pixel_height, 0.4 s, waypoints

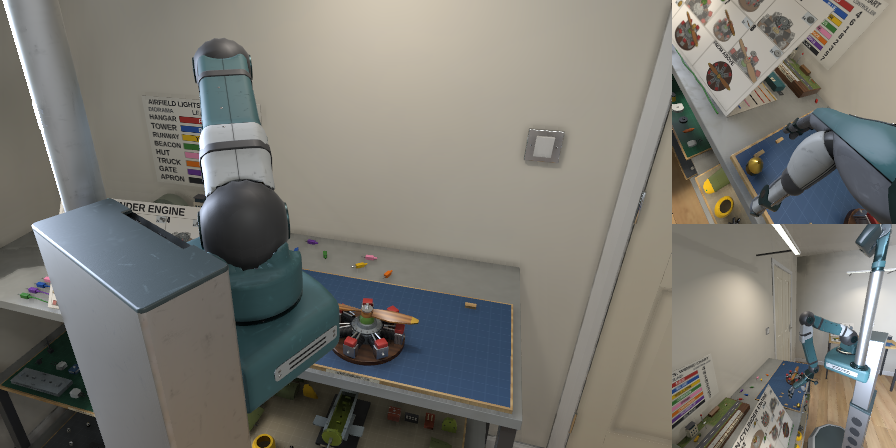R -225 708 903, -12 99 -1, -8 0 100, 96, tips 15 -12 123, 23 105 124, 7 105 125. Base. Camera 794, 0 47 89, 100 1 0

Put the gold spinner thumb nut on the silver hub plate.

R237319073500500500463t500524501i500478501m500477500 B500500500
